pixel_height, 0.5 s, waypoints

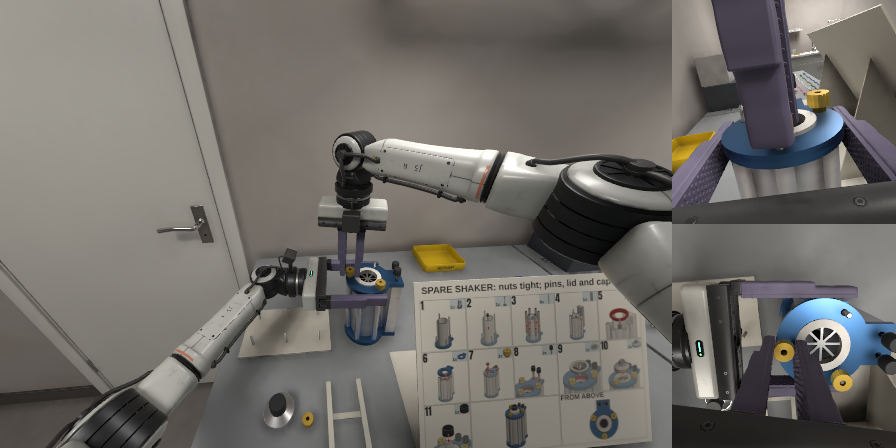R 32 336 398, 0 100 0, 99 0 -14, 20. L 95 373 398, 100 0 1, 1 0 -100, 100. Base. Camera 537, 0 48 88, 100 0 0

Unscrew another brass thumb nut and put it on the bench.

R349266206501445499490 L376281163501500500490 B500500500
